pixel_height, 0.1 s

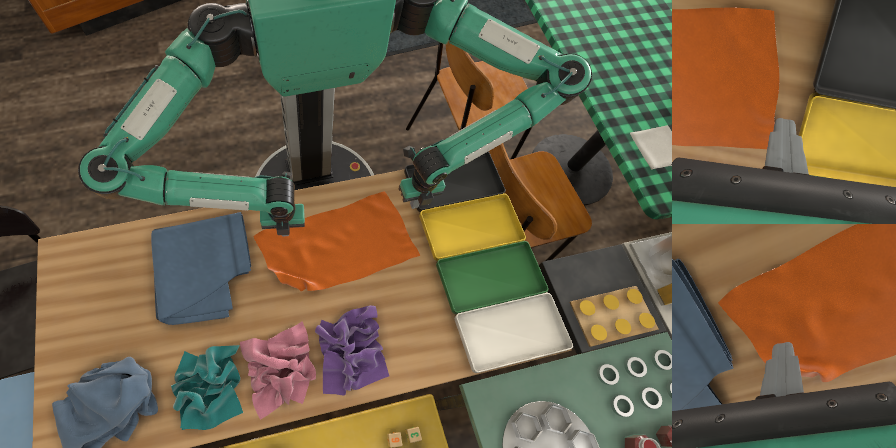R -102 1164 498, 0 100 -1, 100 0 7, 0. L 265 1165 591, -1 100 0, 97 1 24, 0. Base. Camera 1293, 3 91 41, 100 -3 0

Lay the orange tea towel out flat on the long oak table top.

R284228130500483500500 L414199131500500500500 B500500500
